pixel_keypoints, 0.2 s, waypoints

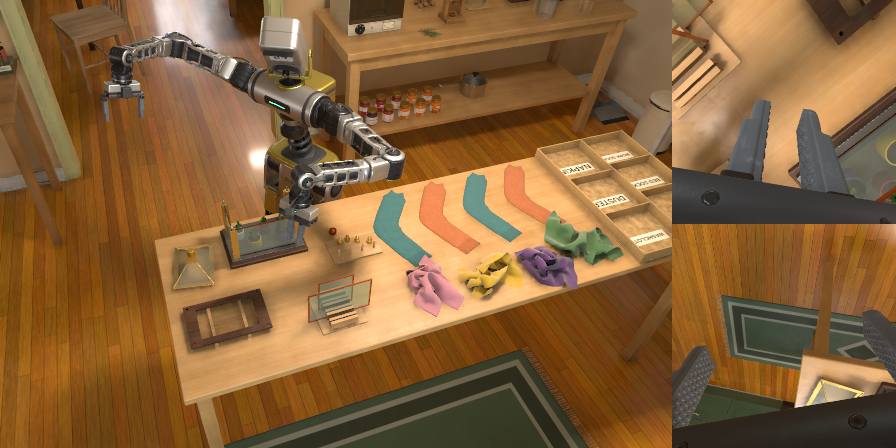R -751 -382 1999, -12 88 47, 78 -21 60, 110. L -125 41 1709, -16 84 52, -84 -39 37, 22. Base. Camera 1449, 3 -72 -69

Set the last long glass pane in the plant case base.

R287288500270341500307336500 L497501489481544490490556485 B499500500
